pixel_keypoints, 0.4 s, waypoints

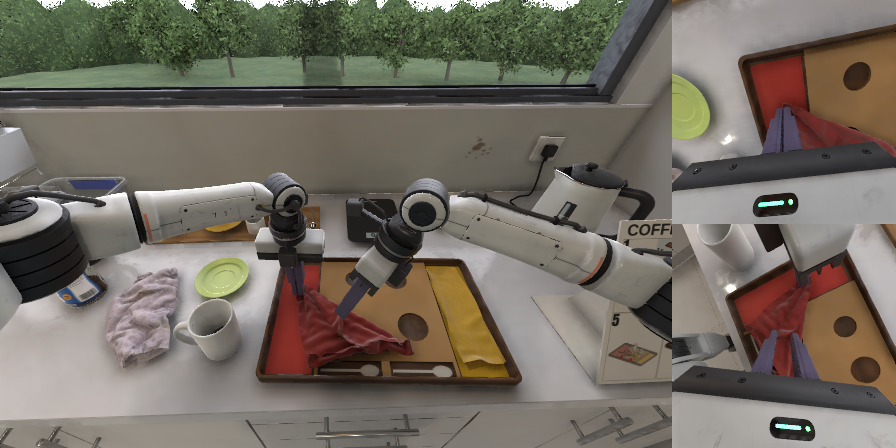R 22 159 515, -40 72 57, 52 -34 79, 26. L -88 149 614, 1 77 64, 100 2 -4, 2. Base. Head -3 39. Camera 532, 0 -78 -63

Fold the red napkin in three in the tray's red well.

R538569504503630521517616505 L456540500465594500459594500 B500500500
